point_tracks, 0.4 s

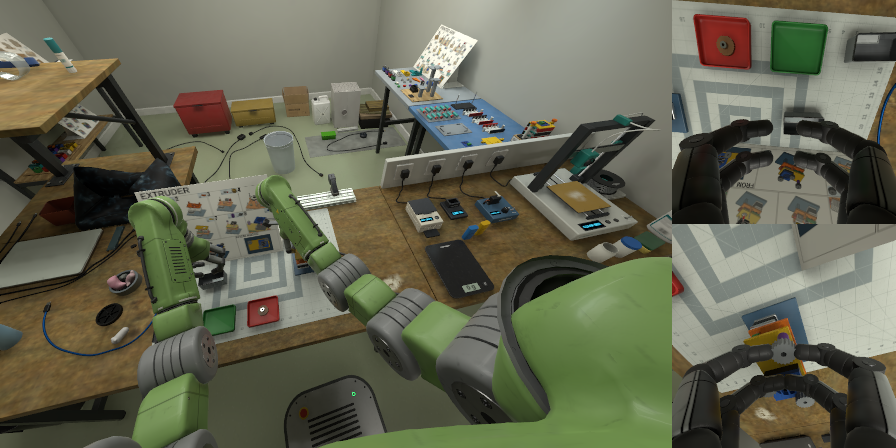R -122 72 810, 19 63 75, 8 -78 63, 18, tips 19 -17 130, 18 17 130, -18 6 131, -18 -5 131. L -388 139 705, 3 62 78, -96 23 -15, 22, tips 18 19 131, 18 -19 131, -18 -19 131, -18 19 131. Base. Camera 779, 0 -63 -78
0: (289.0, 221.9, 0.720)
1: (299.6, 247.9, 0.798)
2: (301.5, 239.0, 0.822)
3: (0.019, -0.017, 0.130)
4: (0.018, 0.017, 0.130)
5: (-0.018, 0.006, 0.131)
6: (-0.018, -0.005, 0.131)
10: (187.6, 247.3, 0.611)
11: (201.3, 270.2, 0.702)
12: (215.6, 266.6, 0.708)
13: (0.018, 0.019, 0.131)
14: (0.018, -0.019, 0.131)
15: (-0.018, -0.019, 0.131)
16: (-0.018, 0.019, 0.131)
base: (0.000, 0.000, 0.000)

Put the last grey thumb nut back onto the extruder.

0: (288.9, 221.9, 0.720)
1: (300.1, 245.9, 0.804)
2: (300.9, 240.4, 0.818)
3: (0.019, -0.011, 0.128)
4: (0.017, 0.008, 0.127)
5: (-0.018, -0.003, 0.126)
6: (-0.018, 0.004, 0.126)
10: (187.7, 247.2, 0.611)
11: (201.3, 270.2, 0.702)
12: (215.6, 266.6, 0.708)
